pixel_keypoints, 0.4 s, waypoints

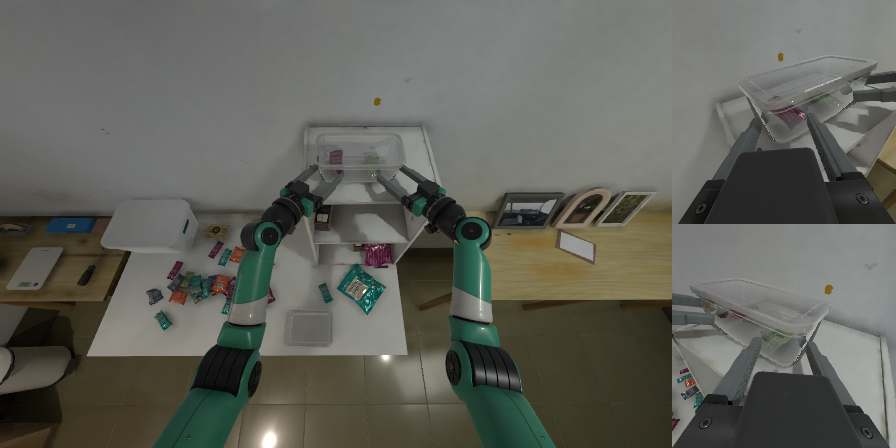R 147 -131 588, -52 -63 58, 85 -47 25, 61. L -26 -130 586, 50 -64 58, 86 46 -24, 62. Base. Head 0 63. Camera 1108, 0 -46 -89

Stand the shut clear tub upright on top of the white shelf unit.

R585465513540436513562418510 L465466511504437509480419508 B500500500
